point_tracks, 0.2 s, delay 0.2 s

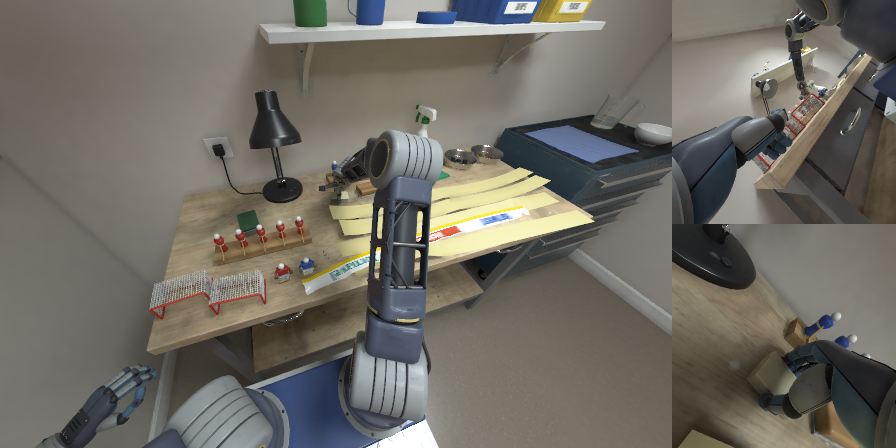R 8 -111 908, -1 68 74, -14 -73 67, 43, tips 13 14 104, 18 69 105, 3 69 106, -10 69 102. L -406 346 481, 35 1 94, -32 94 10, 0, tips 42 -73 65, 18 -62 105, 3 -62 105, -10 -63 102. Head -18 45. Camera 1461, 0 -71 -71
0: (337.7, 170.5, 0.820)
1: (338.3, 200.7, 0.887)
2: (336.0, 190.7, 0.929)
3: (0.013, 0.014, 0.104)
4: (0.018, 0.069, 0.105)
5: (0.003, 0.069, 0.106)
6: (-0.010, 0.069, 0.102)
10: (63.4, 432.1, 0.369)
11: (145.2, 388.0, 0.483)
12: (147.4, 379.9, 0.480)
13: (0.042, -0.073, 0.065)
14: (0.018, -0.062, 0.105)
15: (0.003, -0.062, 0.105)
16: (-0.010, -0.063, 0.102)
head: (-0.313, 0.785)

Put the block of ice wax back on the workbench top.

0: (338.2, 170.5, 0.820)
1: (338.4, 199.5, 0.892)
2: (336.7, 191.9, 0.924)
3: (0.014, 0.037, 0.098)
4: (0.018, 0.056, 0.104)
5: (0.004, 0.062, 0.105)
6: (-0.011, 0.066, 0.102)
13: (0.043, -0.073, 0.065)
15: (0.003, -0.062, 0.106)
